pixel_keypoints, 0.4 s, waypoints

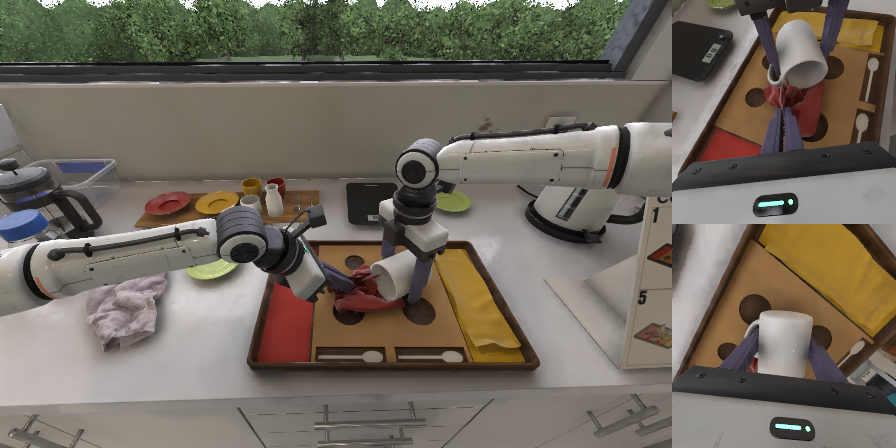R 133 118 547, 2 80 60, 45 52 -72, 79. L 19 121 537, 56 41 72, 46 56 -69, 5. Base. Head -3 39. Camera 467, 0 -78 -63

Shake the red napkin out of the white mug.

R571516500550562494576606507 L471560501513597491504576510 B500500500
